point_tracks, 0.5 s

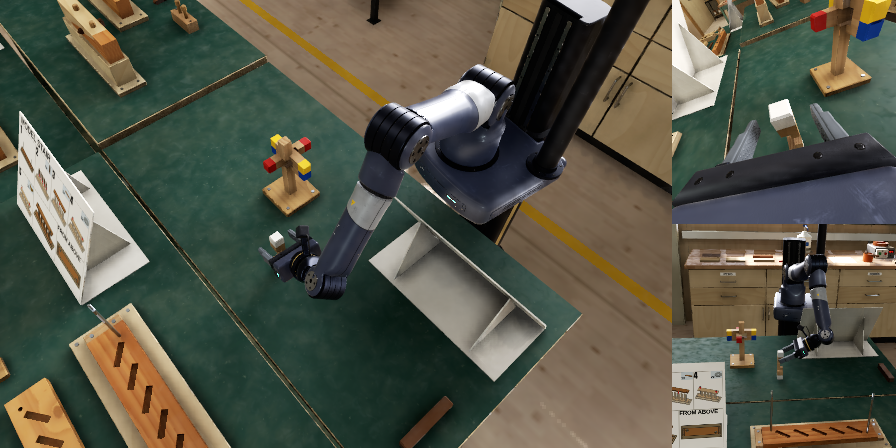R -142 48 1179, -54 -33 78, 79 -50 34, 74. Base. Camera 1902, 0 -56 -83
0: (300.6, 261.9, 1.086)
1: (260.3, 252.8, 1.163)
2: (292.8, 232.6, 1.195)
base: (0.000, 0.000, 0.000)

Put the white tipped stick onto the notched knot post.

0: (287.6, 249.5, 1.061)
1: (257.8, 248.6, 1.162)
2: (293.6, 233.2, 1.186)
